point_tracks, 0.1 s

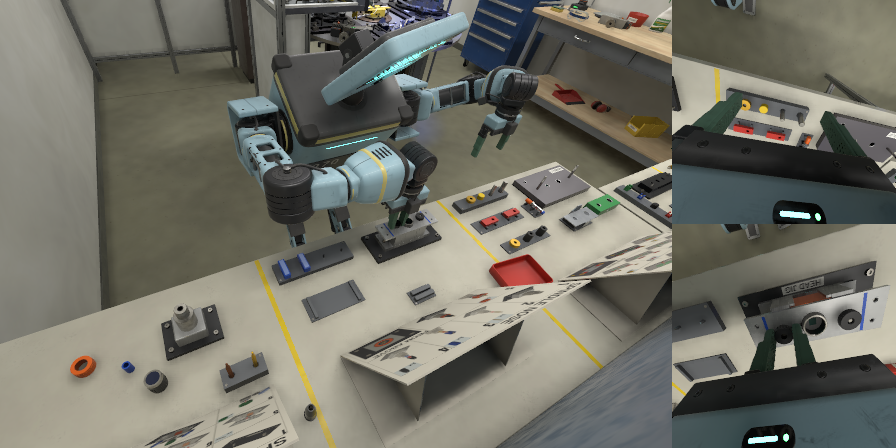R 169 -4 896, -8 68 73, 89 -28 36, 24. L 502 -248 1067, -9 68 73, 87 -29 39, 110. Base. Camera 734, 8 -68 -73
0: (406.3, 189.0, 0.808)
1: (389.2, 223.7, 0.888)
2: (402.3, 219.4, 0.904)
10: (504.1, 114.5, 0.979)
11: (500.3, 144.2, 1.092)
12: (473.0, 152.2, 1.042)
base: (0.000, 0.000, 0.000)

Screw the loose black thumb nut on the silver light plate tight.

0: (406.4, 188.9, 0.808)
1: (389.5, 220.9, 0.896)
2: (402.1, 222.0, 0.897)
10: (504.1, 114.5, 0.980)
11: (500.3, 144.2, 1.092)
12: (473.0, 152.2, 1.042)
